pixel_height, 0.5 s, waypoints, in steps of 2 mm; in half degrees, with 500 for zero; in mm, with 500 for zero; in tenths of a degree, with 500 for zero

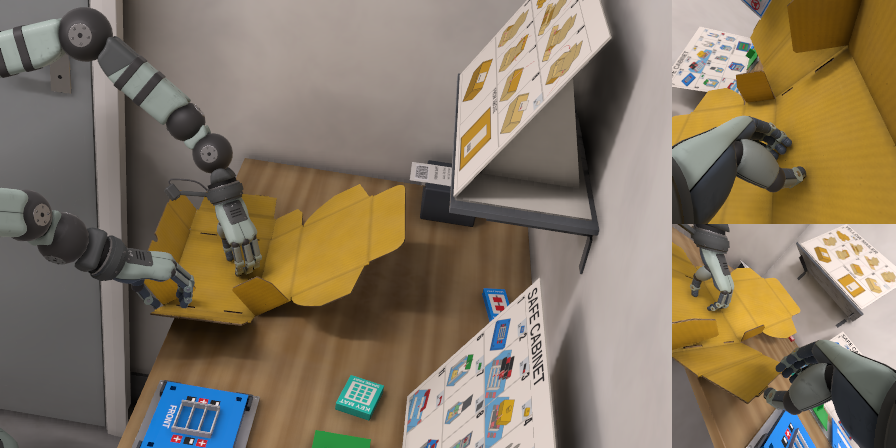R -165 912 1155, 28 95 13, 92 -31 26, 26, tips 13 22 104, 17 59 105, 3 62 105, -10 62 103. L -78 1016 1405, 8 99 9, -53 -3 85, 30, tips 13 -18 104, 18 -62 105, 4 -61 105, -10 -61 102. Base. Camera 1812, 6 54 84, 99 -10 0

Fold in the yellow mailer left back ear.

R164287456489484503504t500496501i500501500m500499501r500500500 L232266393502500502501t500499500i501500501m500500500r500500500 B500500500
